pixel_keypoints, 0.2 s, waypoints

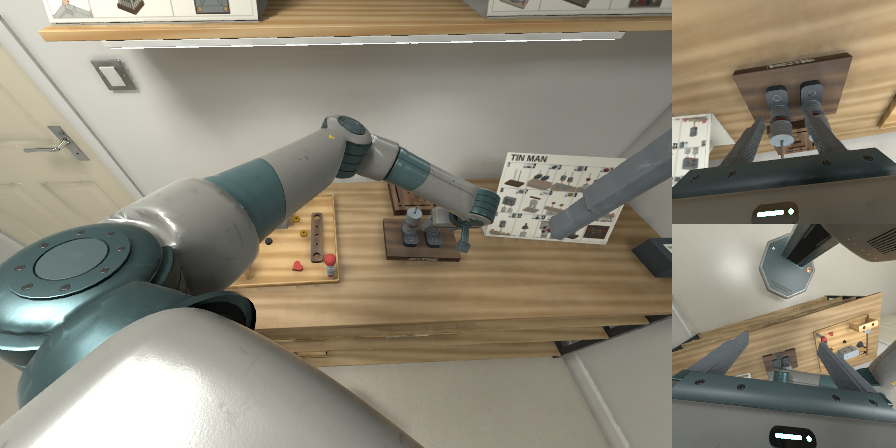R 296 28 264, -17 55 82, -92 -39 7, 128. L 328 11 846, 2 19 98, -100 -2 3, 74. Base. Head 36 51. Camera 1583, 0 -63 -78

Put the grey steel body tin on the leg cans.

R916405505861583502720495503 L582485479556497481586498482 B500500500 E497499
